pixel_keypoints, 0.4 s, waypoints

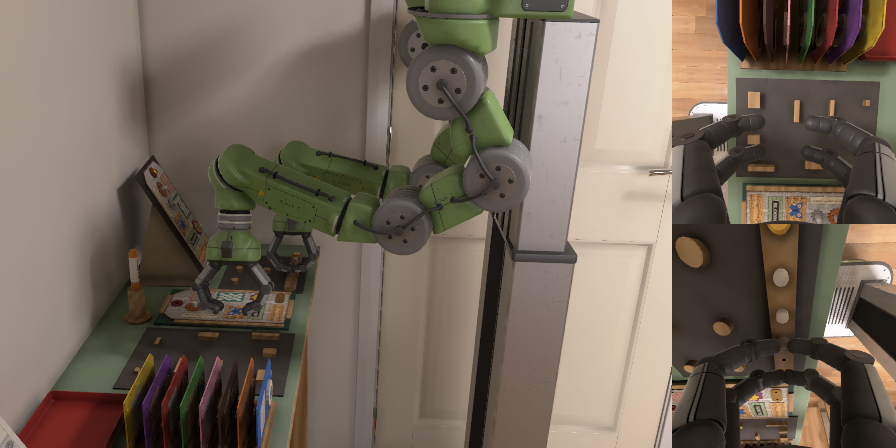R -99 111 1654, -3 99 11, 100 3 -3, 5, tips 19 -10 131, 18 11 131, -18 6 129, -18 -6 129. L -182 159 1286, -3 100 6, -100 -4 3, 37, tips 18 27 130, 18 -26 131, -18 -26 131, -18 26 131. Base. Camera 727, 2 -93 -37

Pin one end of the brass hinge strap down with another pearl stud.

R457491499451570499459570499t500505497i500492496m500496498r500504498 L398532500381632500410634500t500499500i500500500m500499500r500501500 B500500500
